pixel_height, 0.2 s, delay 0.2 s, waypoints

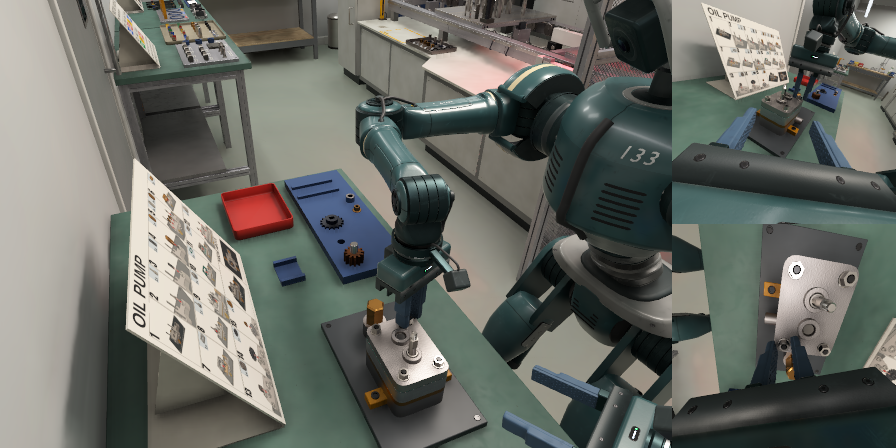R 104 528 507, 0 100 -1, -73 -1 -68, 20. L 222 494 333, -75 13 65, 66 1 75, 75. Base. Camera 631, -1 57 82, 100 2 0

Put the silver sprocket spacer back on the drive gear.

R408303123500499500500 L527398138500499500500 B500500500
